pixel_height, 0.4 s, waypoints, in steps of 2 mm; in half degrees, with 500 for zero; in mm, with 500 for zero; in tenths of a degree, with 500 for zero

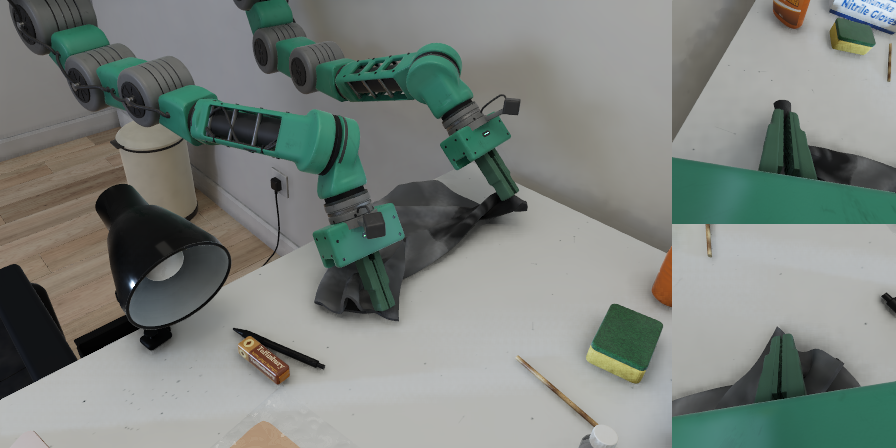R 71 542 546, 34 81 -48, -81 0 -58, 1. L 290 495 757, 53 67 -53, -71 0 -70, 5. Base. Camera 1290, 0 58 81, 100 0 0

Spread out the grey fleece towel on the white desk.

R386312374500500500499 L512198398500500500502 B500500500
